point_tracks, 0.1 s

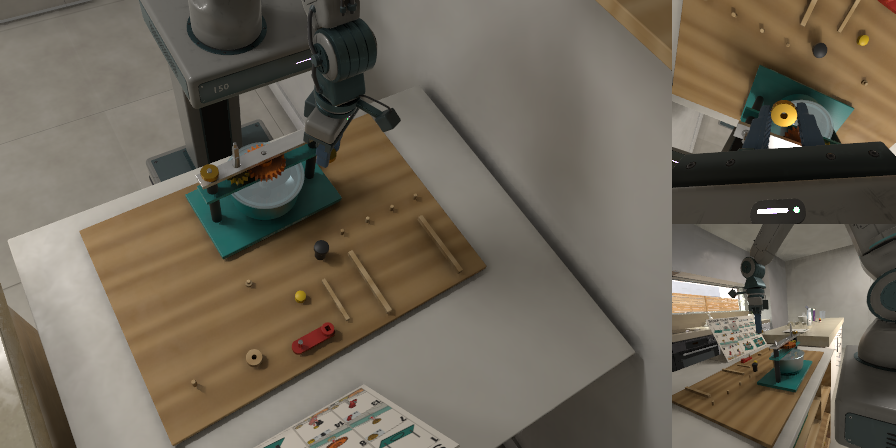R -13 -122 911, -11 49 87, -45 75 -48, 29. Base. Camera 954, 11 -49 -87
0: (335.1, 102.2, 0.807)
1: (334.0, 140.9, 0.923)
2: (320.6, 160.9, 0.899)
base: (0.000, 0.000, 0.000)

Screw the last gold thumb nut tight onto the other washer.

0: (341.0, 93.4, 0.810)
1: (334.6, 138.4, 0.919)
2: (330.7, 147.3, 0.909)
